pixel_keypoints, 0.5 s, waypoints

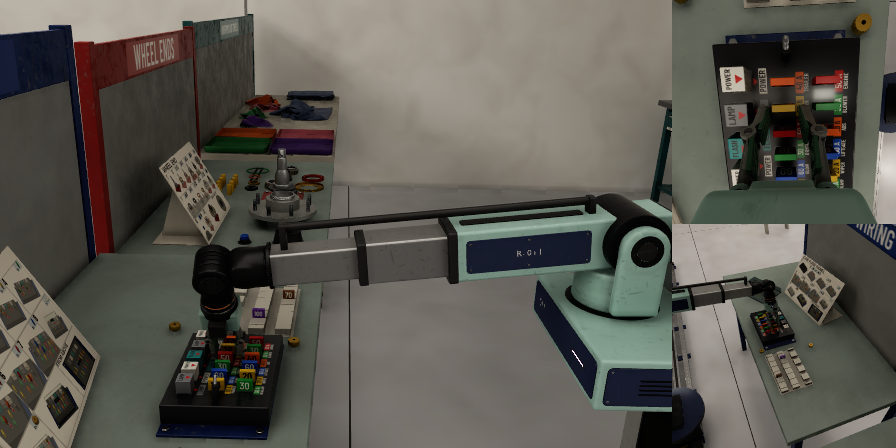R -219 247 1305, -1 72 69, 100 2 -1, 38. Base. Camera 1578, 2 -95 -32

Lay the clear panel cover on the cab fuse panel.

R381605468371670464401663473 B500500500
